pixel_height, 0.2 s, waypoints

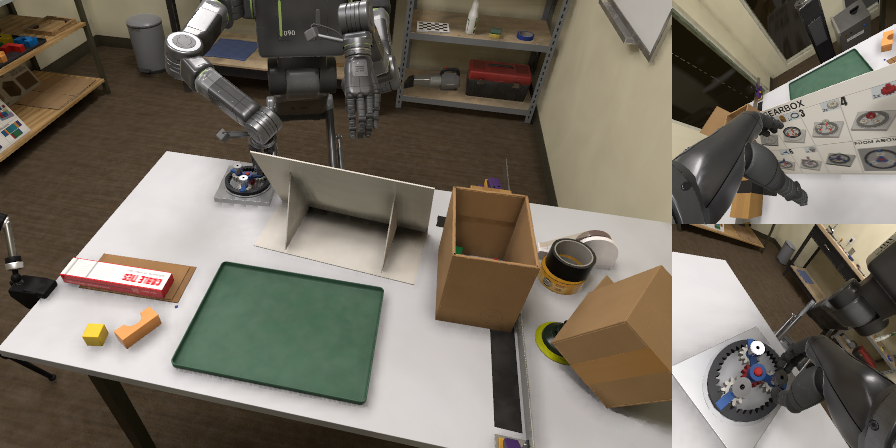R -207 804 1123, 0 100 1, -26 0 97, 29, tips 15 25 124, 23 69 125, 6 69 125, -10 40 66, -21 39 60. L 49 566 980, 0 100 0, -11 0 99, 96, tips 15 12 123, 21 -106 124, 4 -106 125, -13 -107 122, -28 -104 102. Base. Camera 871, 1 67 74, 100 -2 0

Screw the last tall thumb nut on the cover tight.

R258166067500500501499t500501500i500500500m500499500r500500500l500500500 L351120305500500500500 B500500500
